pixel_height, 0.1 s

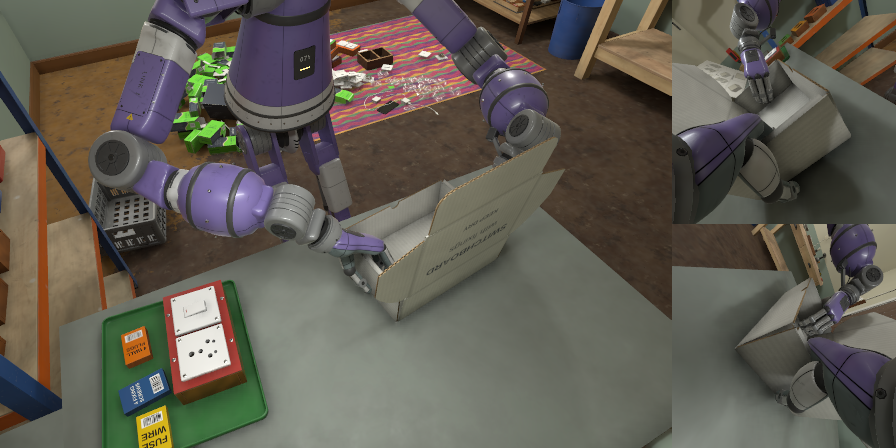R 46 656 444, 24 87 -42, 87 0 49, 5, tips 15 41 123, 21 61 124, 4 62 125, -12 63 121. L 255 654 567, 5 99 -10, 83 1 56, 40, tips 15 -19 124, 21 -74 125, 4 -74 125, -12 -75 121. Base. Camera 677, -2 74 67, 100 3 0

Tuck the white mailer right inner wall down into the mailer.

R372287018498496499495t501513495i500497499m500496498r500498500 L468230022500496500501t500500500i500500500m500500500r500501500 B500500500
